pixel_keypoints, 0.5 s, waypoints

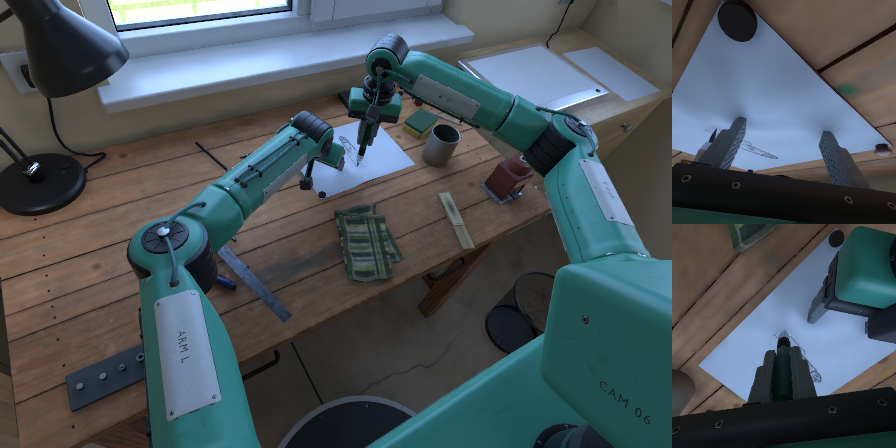R 70 -204 909, -15 58 80, -99 -11 -10, 14. L -29 -163 964, 10 8 99, -91 -39 12, 79. Base. Camera 699, 14 -58 -80

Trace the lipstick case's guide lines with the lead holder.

R539307501532371500524370501 L481385505468393505506417504 B500500500
